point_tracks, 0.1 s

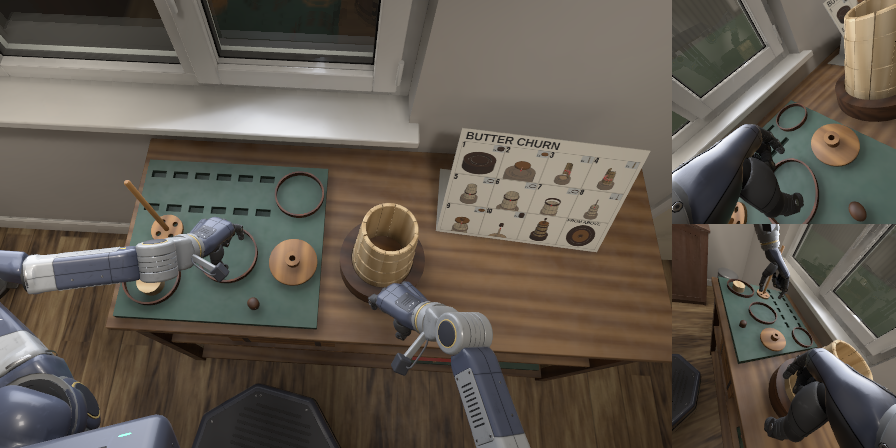R 102 193 974, -7 45 89, -64 -71 30, 41, tips 15 8 124, 15 83 125, 6 44 74, -10 40 66, -22 38 59. L -231 60 1074, 13 42 90, -39 85 -35, 41, tips 15 -8 124, 15 -85 125, 6 -44 74, -10 -40 66, -21 -39 59. Base. Camera 1195, 0 -39 -92
0: (396.7, 300.2, 0.867)
1: (395.7, 329.8, 0.965)
2: (375.6, 306.8, 0.984)
3: (0.015, 0.008, 0.124)
4: (0.015, 0.083, 0.125)
5: (0.006, 0.044, 0.074)
6: (-0.010, 0.040, 0.066)
7: (-0.022, 0.038, 0.059)
10: (211.9, 227.6, 0.966)
11: (225.0, 262.1, 1.063)
12: (237.8, 238.1, 1.084)
13: (0.015, -0.008, 0.124)
14: (0.015, -0.085, 0.125)
15: (0.006, -0.044, 0.074)
16: (-0.010, -0.040, 0.066)
17: (-0.021, -0.039, 0.059)
base: (0.000, 0.000, 0.000)

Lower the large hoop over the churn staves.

0: (368.0, 287.6, 0.878)
1: (366.5, 319.1, 0.974)
2: (348.9, 298.6, 0.991)
3: (0.015, 0.016, 0.124)
4: (0.015, 0.077, 0.125)
6: (-0.010, 0.040, 0.065)
7: (-0.021, 0.039, 0.058)
10: (194.3, 233.2, 0.978)
11: (217.0, 264.3, 1.075)
12: (222.0, 241.9, 1.095)
13: (0.015, -0.015, 0.124)
14: (0.015, -0.079, 0.125)
15: (0.007, -0.044, 0.074)
16: (-0.010, -0.040, 0.065)
